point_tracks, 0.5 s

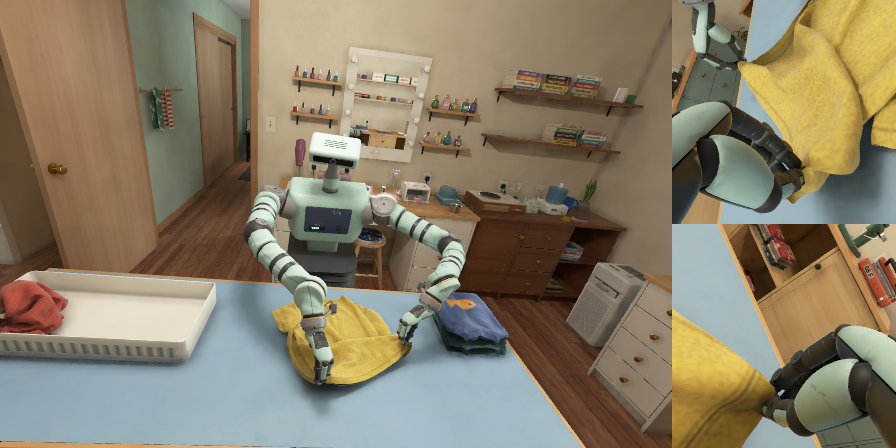R -43 376 743, -19 95 26, 46 32 -83, 0, tips 12 34 104, 18 46 106, 4 45 104. L 209 341 890, -9 96 26, 86 -6 51, 0, tips 14 -38 102, 17 -50 104, 4 -49 104. Base. Camera 1514, 11 -91 -41
0: (326.6, 334.4, 0.712)
1: (316.1, 373.0, 0.751)
2: (319.4, 379.0, 0.734)
3: (0.012, 0.034, 0.104)
4: (0.018, 0.046, 0.106)
5: (0.004, 0.045, 0.104)
10: (412.3, 302.5, 0.858)
11: (408.3, 337.9, 0.895)
12: (403.3, 339.6, 0.885)
13: (0.014, -0.038, 0.102)
14: (0.017, -0.050, 0.104)
15: (0.004, -0.049, 0.104)
base: (0.000, 0.000, 0.000)

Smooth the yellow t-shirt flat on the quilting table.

0: (323.8, 330.4, 0.713)
1: (313.6, 369.1, 0.753)
2: (317.0, 375.2, 0.735)
3: (0.013, 0.040, 0.101)
4: (0.018, 0.040, 0.104)
5: (0.004, 0.044, 0.104)
10: (411.6, 300.8, 0.854)
11: (407.6, 336.4, 0.891)
12: (402.7, 338.3, 0.880)
13: (0.015, -0.048, 0.097)
14: (0.017, -0.041, 0.101)
15: (0.004, -0.044, 0.102)
